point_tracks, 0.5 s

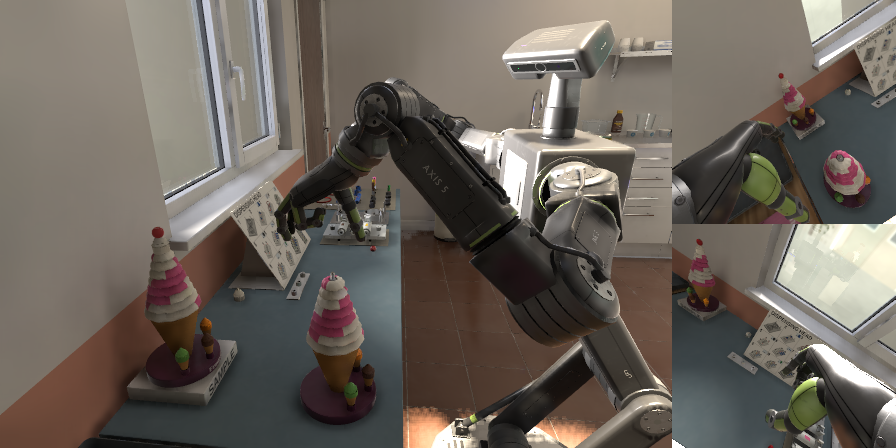R 86 -229 1272, 2 98 18, -100 1 6, 38, tips 16 10 124, 15 83 125, 6 43 74, -10 40 66, -22 39 60. L -19 14 630, 8 86 51, 97 5 -23, 96, tips 15 12 123, 24 -105 124, 7 -106 125, -10 -40 66, -22 -40 59. Base. Camera 648, -4 -94 -35
0: (361.6, 113.0, 1.251)
1: (370.8, 151.5, 1.270)
2: (352.8, 151.8, 1.274)
3: (0.016, 0.010, 0.124)
4: (0.015, 0.083, 0.125)
5: (0.006, 0.043, 0.074)
6: (-0.010, 0.040, 0.066)
7: (-0.022, 0.039, 0.060)
10: (315.0, 160.8, 0.569)
11: (358.8, 233.7, 0.616)
12: (288.2, 229.8, 0.643)
13: (0.015, 0.012, 0.123)
14: (0.024, -0.105, 0.124)
15: (0.007, -0.106, 0.125)
16: (-0.010, -0.040, 0.066)
17: (-0.022, -0.040, 0.059)
base: (0.000, 0.000, 0.000)

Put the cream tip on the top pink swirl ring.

0: (362.1, 112.8, 1.251)
1: (371.2, 151.3, 1.271)
2: (353.1, 151.6, 1.274)
5: (0.006, 0.044, 0.074)
6: (-0.010, 0.040, 0.065)
7: (-0.021, 0.039, 0.059)
10: (316.0, 160.3, 0.569)
11: (359.5, 233.2, 0.616)
12: (289.0, 229.3, 0.643)
13: (0.015, 0.013, 0.123)
17: (-0.022, -0.040, 0.060)
base: (0.049, -0.070, -0.297)
